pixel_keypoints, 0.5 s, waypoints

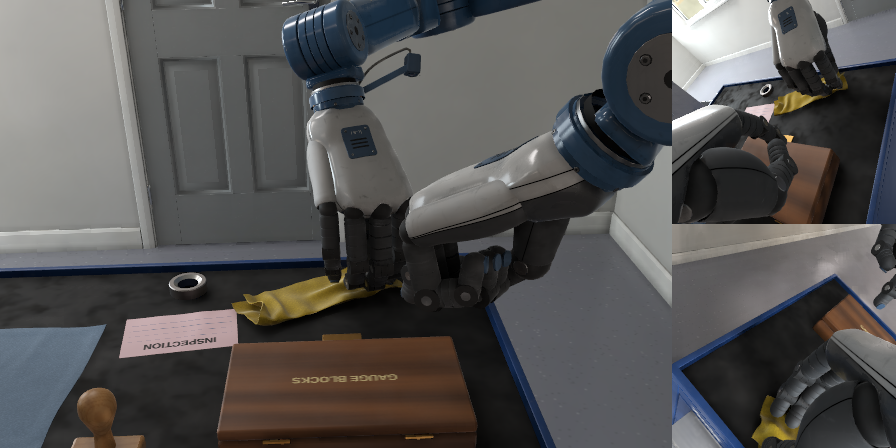R 48 47 895, 0 82 57, 32 54 -78, 23, tips 22 45 176, 30 90 178, 6 89 178, -18 89 172, -40 92 155. L 125 90 590, 3 90 43, 76 26 -60, 0, tips 47 -111 134, 41 -156 173, 8 -57 90, -14 -54 83, -31 -53 77. Camera 453, -2 -90 -43

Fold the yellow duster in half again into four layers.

R544439492535550490546576494t500500500i501499500m500500500r500500500l500499500 L657460503t500500500i500500500m500500500r501500500l500500500
